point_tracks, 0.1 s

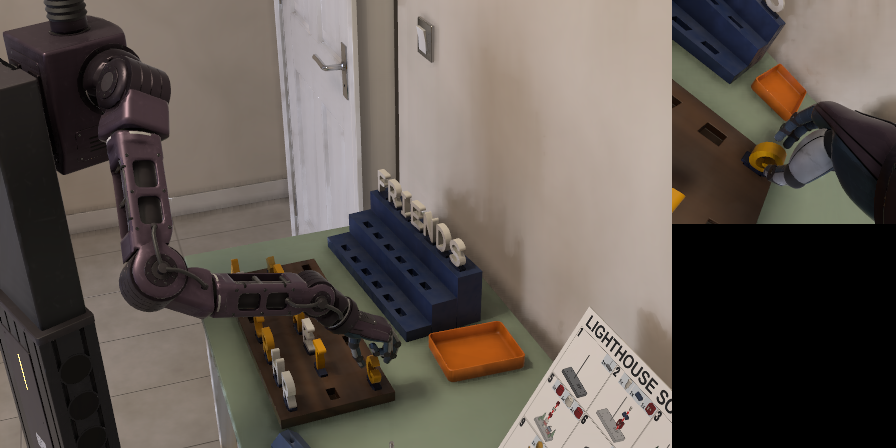R 67 236 1600, 10 86 50, 94 -24 23, 30, tips 13 18 105, 20 61 106, 5 60 105, -8 34 55, -18 33 50. Base. Camera 1063, -4 -87 -48
0: (367.6, 301.5, 1.541)
1: (359.7, 361.3, 1.595)
2: (386.3, 353.6, 1.606)
3: (0.013, 0.018, 0.105)
4: (0.020, 0.061, 0.106)
5: (0.005, 0.060, 0.105)
6: (-0.008, 0.034, 0.055)
7: (-0.018, 0.033, 0.050)
base: (0.000, 0.000, 0.000)

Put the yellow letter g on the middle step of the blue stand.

0: (367.8, 301.6, 1.541)
1: (360.4, 361.2, 1.595)
2: (386.2, 353.8, 1.606)
3: (0.013, 0.021, 0.105)
4: (0.020, 0.058, 0.106)
5: (0.005, 0.058, 0.105)
